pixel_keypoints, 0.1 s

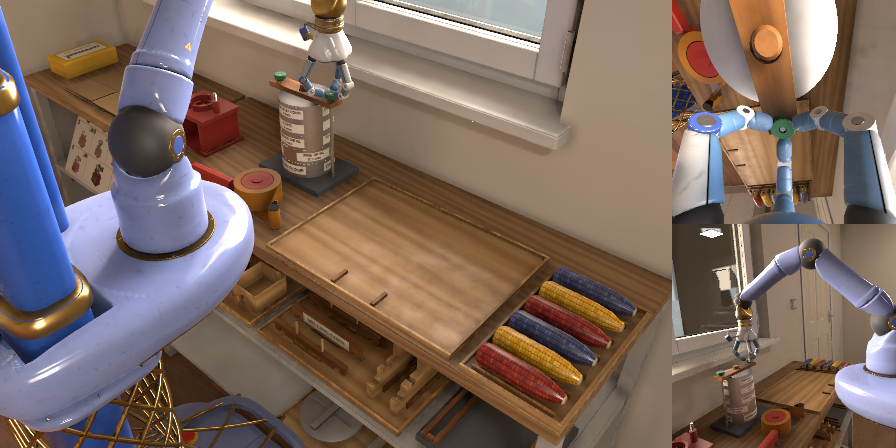R -10 -282 1438, 2 81 59, 99 -10 10, 26, tips 0 -23 132, 17 9 132, -18 10 132. Base. Camera 1591, -2 -81 -59

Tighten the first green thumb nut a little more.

R493213491482296491506292492t500495500i504503500m496502500 B500500500
